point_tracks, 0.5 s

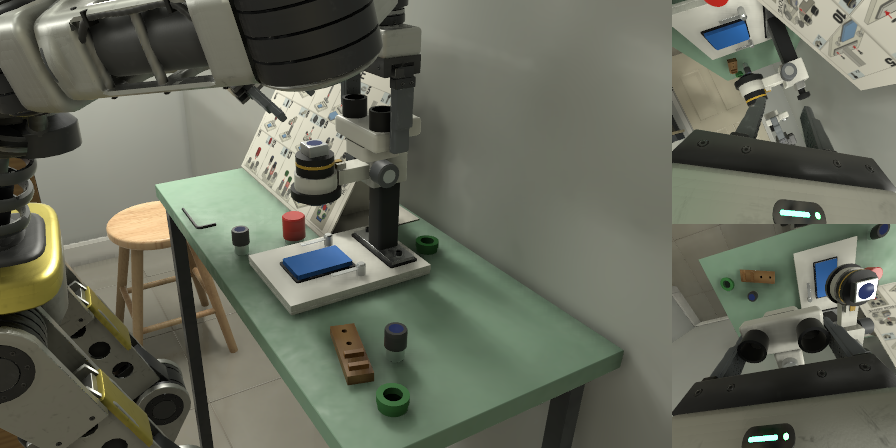R 45 -111 723, 2 90 44, -47 -38 80, 96. L -67 -193 960, 67 64 -39, 72 -69 10, 50. Base. Camera 484, -1 -90 -44
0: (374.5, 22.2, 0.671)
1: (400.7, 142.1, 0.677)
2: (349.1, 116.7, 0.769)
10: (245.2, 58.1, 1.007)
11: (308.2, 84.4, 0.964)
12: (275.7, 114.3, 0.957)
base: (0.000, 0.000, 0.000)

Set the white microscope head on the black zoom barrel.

0: (328.5, 9.6, 0.724)
1: (351.2, 119.9, 0.735)
2: (311.9, 100.2, 0.819)
10: (244.9, 57.8, 1.007)
11: (308.0, 84.0, 0.964)
12: (275.5, 114.0, 0.957)
